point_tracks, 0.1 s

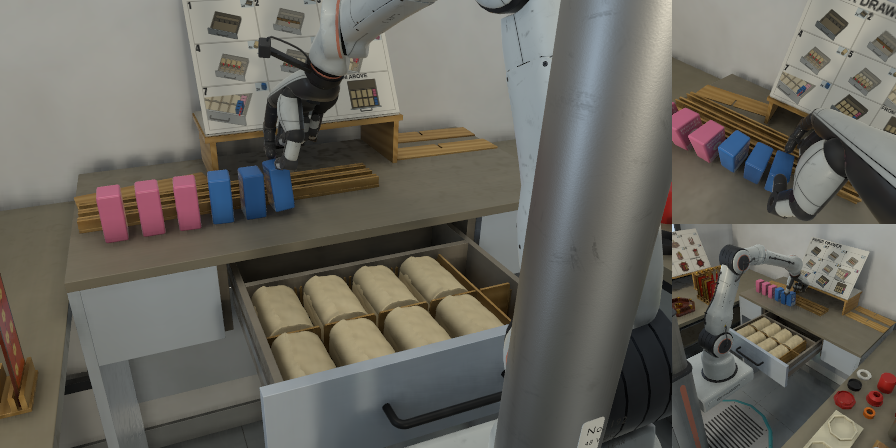R -110 -106 1026, -23 92 31, -35 -38 86, 27, tips 23 34 155, 24 99 157, 9 64 90, -14 61 80, -31 60 72. Base. Camera 583, -1 -90 -44
0: (288.0, 98.7, 0.988)
1: (277.8, 168.1, 1.006)
2: (271.2, 160.7, 1.046)
3: (0.023, 0.034, 0.155)
4: (0.024, 0.099, 0.157)
5: (0.009, 0.064, 0.090)
6: (-0.014, 0.061, 0.080)
7: (-0.031, 0.060, 0.072)
base: (0.000, 0.000, 0.000)

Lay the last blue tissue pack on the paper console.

0: (288.2, 100.4, 0.990)
1: (276.8, 168.3, 1.014)
2: (272.4, 163.3, 1.041)
3: (0.023, 0.040, 0.153)
4: (0.024, 0.093, 0.155)
